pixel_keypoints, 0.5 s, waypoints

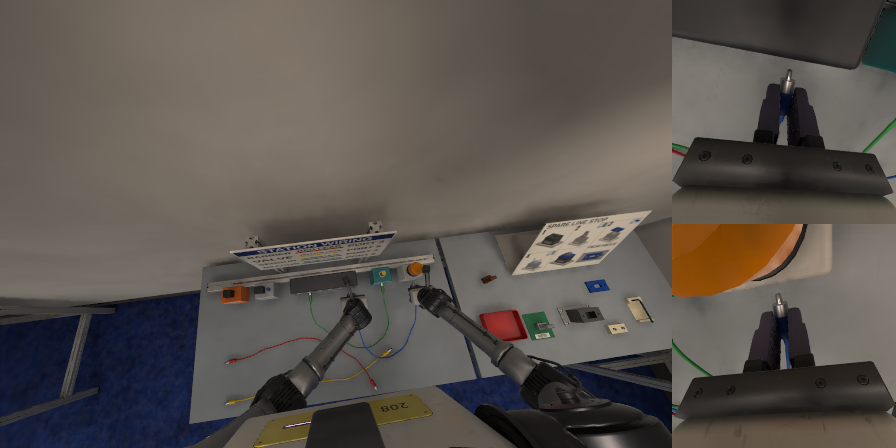R 328 273 925, -4 5 100, 99 -12 5, 12. L 64 305 912, -4 4 100, 99 -12 5, 12. Base. Camera 1033, 0 -36 -93

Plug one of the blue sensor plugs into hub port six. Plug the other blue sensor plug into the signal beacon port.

R590604505575593505579592504 L518620505516605504512606505 B500500500
